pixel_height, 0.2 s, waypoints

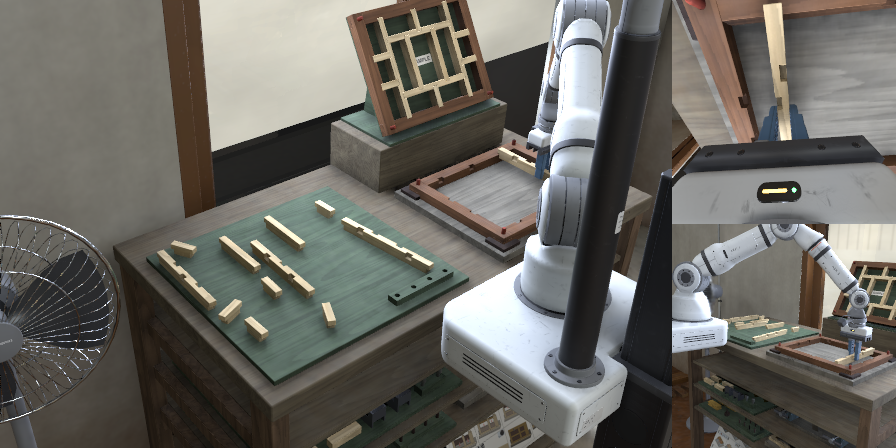R 528 947 1711, -1 100 1, -78 0 -62, 15. Camera 996, 1 54 84, 100 -1 0

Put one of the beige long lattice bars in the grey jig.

R541174040499500500485
